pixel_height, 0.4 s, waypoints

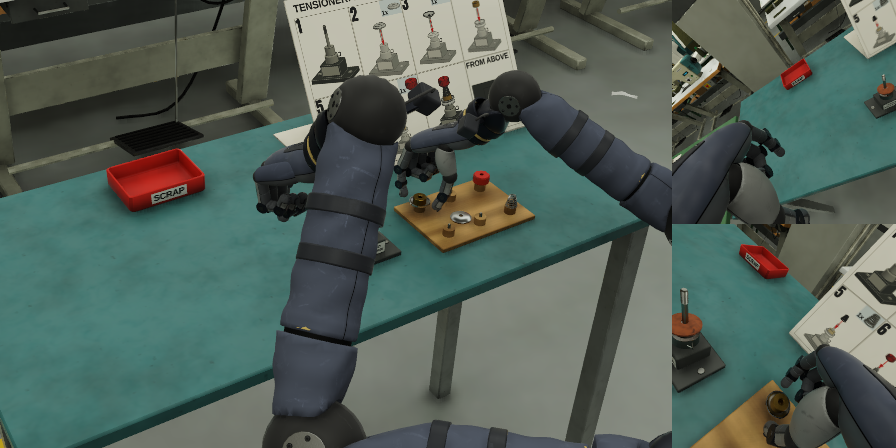R 152 818 1235, -12 98 -13, -83 -3 56, 27, tips 15 18 124, 15 76 125, 6 43 74, -10 40 66, -21 39 60. L -18 626 876, 1 100 1, 67 0 -74, 45, tips 15 -5 124, 15 -87 125, 7 -44 74, -10 -40 66, -22 -39 60. Base. Camera 852, 1 58 82, 100 -3 0

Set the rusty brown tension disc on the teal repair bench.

R421188046500499500501t500500500m500500500r500500499l500500500 L316214216502500498473t500484499i501516499m500500499r500500499l501500499
